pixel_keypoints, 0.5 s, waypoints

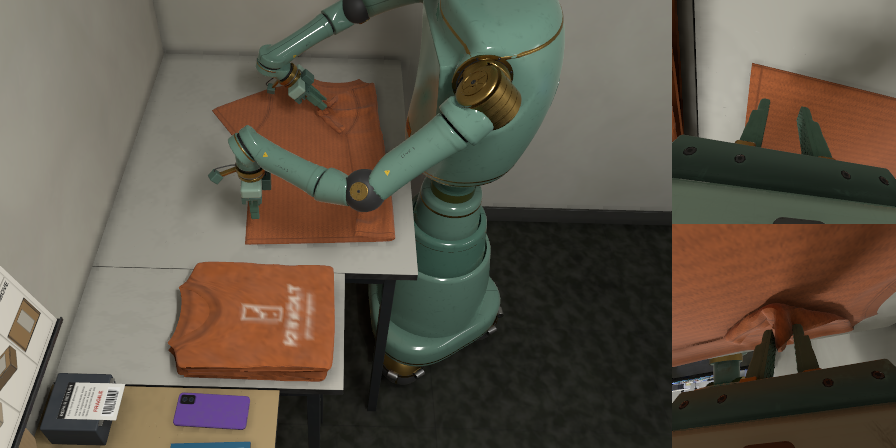R -42 -366 1910, 68 45 58, -5 -76 65, 22. L -201 -40 1585, -2 65 76, -5 -76 65, 34. Base. Camera 1255, 2 -65 -76

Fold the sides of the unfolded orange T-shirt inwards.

R456279496483324493483304501 L415424500 B500500500
